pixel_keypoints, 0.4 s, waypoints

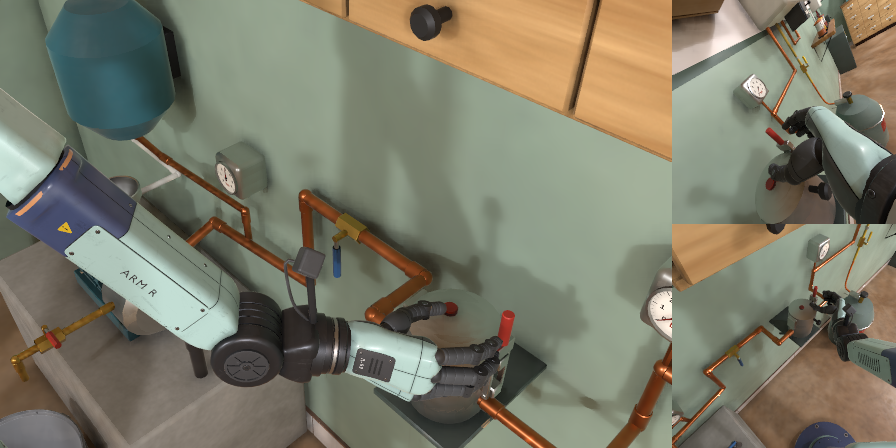R 137 114 755, 73 -22 65, 66 47 -58, 63, tips 15 15 125, 21 92 125, 4 93 126, -12 94 122, -27 95 107. Camera 1572, -2 -76 -65

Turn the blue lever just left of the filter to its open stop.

R445670577507604561543648578t500503500i500483500m500484500r500485500l500486502
